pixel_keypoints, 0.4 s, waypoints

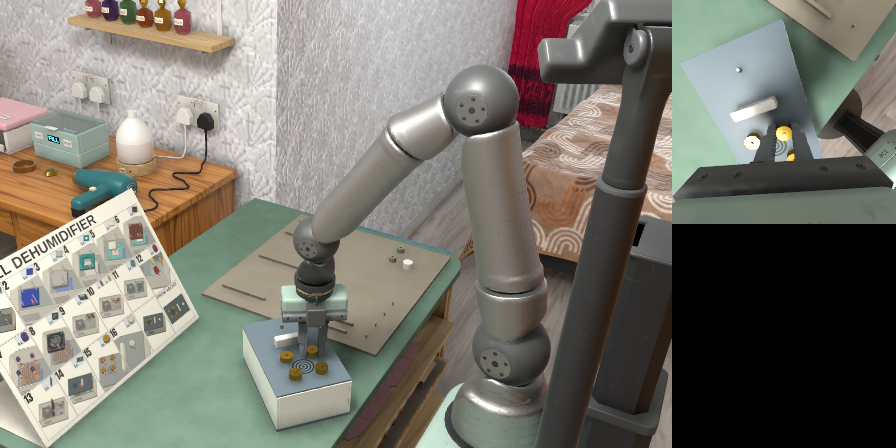R -43 220 1321, -5 88 48, 99 -2 14, 21. Base. Camera 921, 5 -88 -47

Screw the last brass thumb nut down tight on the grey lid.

R479598500470676508483689490
